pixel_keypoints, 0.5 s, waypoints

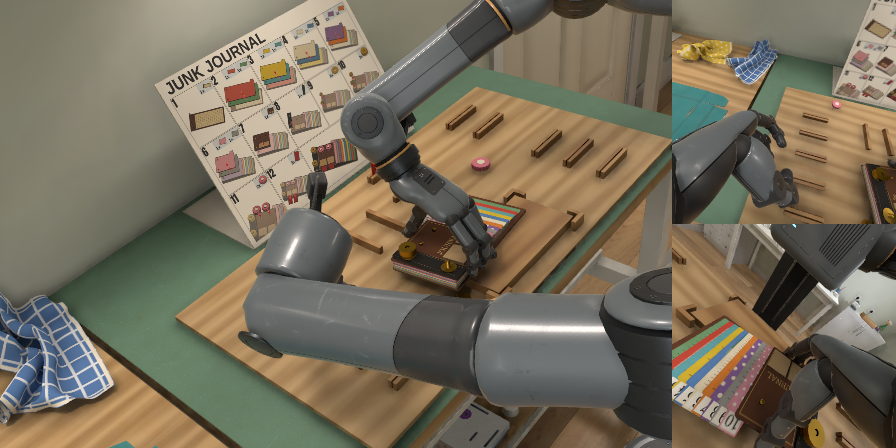R 164 30 1128, 14 79 60, 80 26 -53, 96, tips 17 -21 119, 29 108 123, 6 103 125, -18 104 120. L -15 97 929, 53 27 80, 84 -30 -45, 18, tips 17 -22 107, 26 -70 109, 6 -44 75, -13 -40 67. Base. Camera 1581, -14 -78 -61

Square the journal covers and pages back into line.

R606430503577516503646549503t500491495i500498500m500491500r501489501 L425588501501612500471626502t500500500i500500500m500500499r500500500 B500500500
